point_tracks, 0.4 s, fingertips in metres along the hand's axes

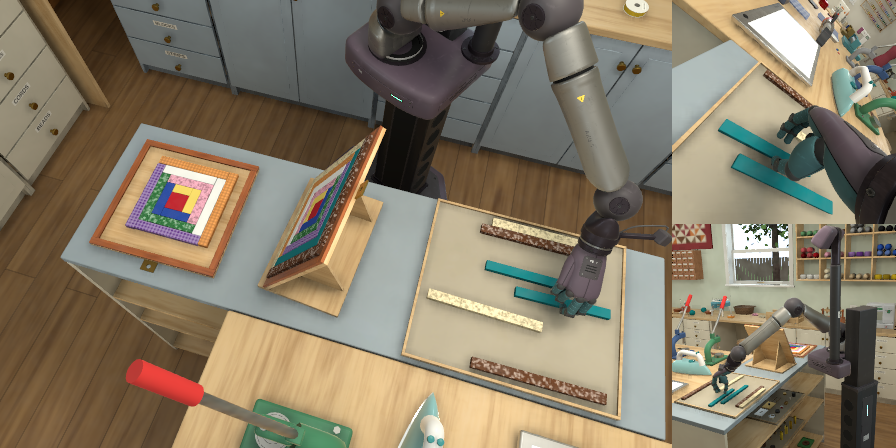R 480 151 1009, -1 45 89, -30 85 -44, 28, tips 15 25 124, 24 69 125, 6 68 125, -10 40 66, -22 39 59. Base. Camera 1894, 1 -45 -89
0: (597.1, 275.4, 0.902)
1: (569.7, 285.8, 1.020)
2: (567.6, 307.2, 0.999)
3 thumb: (0.015, 0.025, 0.124)
4 index: (0.024, 0.069, 0.125)
5 middle: (0.006, 0.068, 0.125)
6 ring: (-0.010, 0.040, 0.066)
7 little: (-0.022, 0.039, 0.059)
base: (0.000, 0.000, 0.000)

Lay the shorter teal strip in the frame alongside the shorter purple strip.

0: (592.8, 276.5, 0.917)
1: (565.9, 288.2, 1.033)
2: (564.8, 307.0, 1.014)
3 thumb: (0.016, 0.031, 0.123)
4 index: (0.024, 0.068, 0.125)
5 middle: (0.006, 0.065, 0.124)
6 ring: (-0.010, 0.040, 0.065)
7 little: (-0.021, 0.039, 0.058)
